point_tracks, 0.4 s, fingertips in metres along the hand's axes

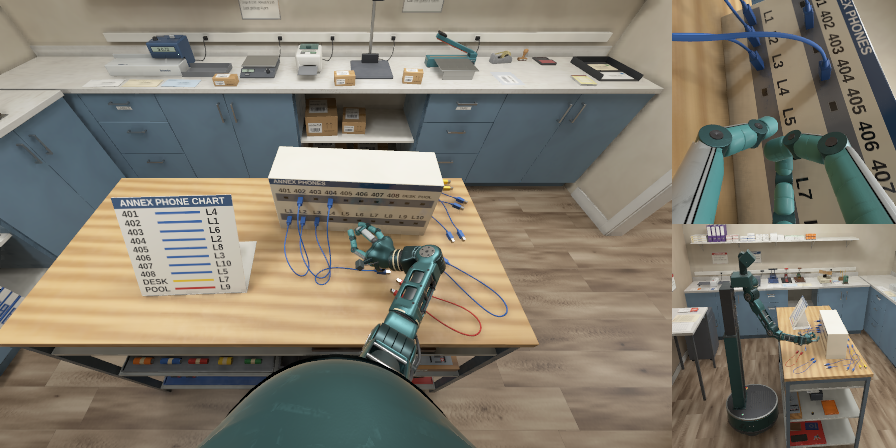R 59 15 805, -61 -58 54, 56 -80 -23, 21, tips 0 -16 153, -9 -5 134, -25 15 153. Base. Head 0 50. Camera 720, 0 -64 -77
0: (381.7, 253.0, 0.740)
1: (350.4, 233.0, 0.810)
2: (358.0, 222.5, 0.800)
3 thumb: (0.000, -0.016, 0.153)
4 index: (-0.009, -0.005, 0.134)
5 middle: (-0.025, 0.015, 0.153)
base: (0.000, 0.000, 0.000)
head: (0.000, 0.872)

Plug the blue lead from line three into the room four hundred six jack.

0: (382.9, 250.2, 0.723)
1: (354.1, 235.0, 0.813)
2: (361.9, 224.3, 0.809)
3 thumb: (0.000, -0.017, 0.153)
4 index: (-0.010, -0.005, 0.134)
5 middle: (-0.026, 0.014, 0.153)
base: (0.000, 0.000, -0.001)
